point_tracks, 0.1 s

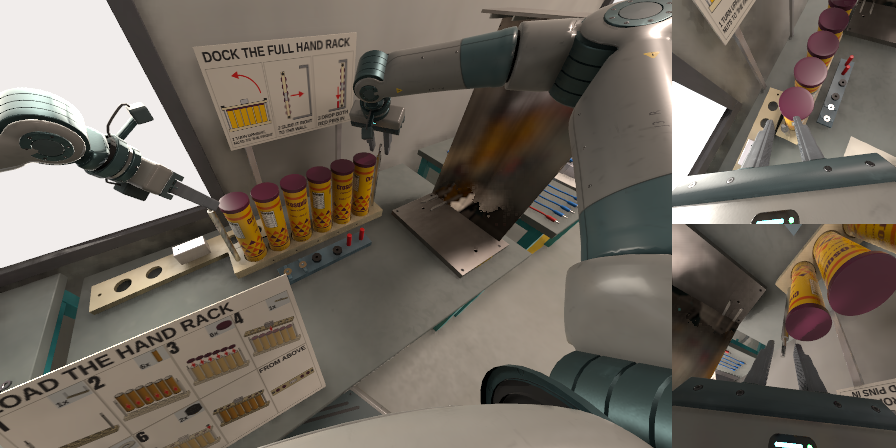R 137 -237 697, 24 23 94, -90 -32 31, 36. L -305 -53 524, 24 26 93, 88 35 -32, 36. Base. Camera 625, 0 -68 -73
0: (376.4, 121.7, 0.583)
1: (387.7, 148.8, 0.688)
2: (370.4, 144.9, 0.705)
10: (153.4, 177.1, 0.412)
11: (213.0, 204.2, 0.515)
12: (196.4, 196.6, 0.533)
base: (0.000, 0.000, 0.000)

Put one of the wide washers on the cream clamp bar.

0: (375.7, 117.0, 0.568)
1: (387.4, 145.6, 0.672)
2: (369.7, 141.6, 0.689)
10: (142.5, 172.1, 0.395)
11: (206.4, 201.2, 0.498)
12: (189.5, 193.5, 0.517)
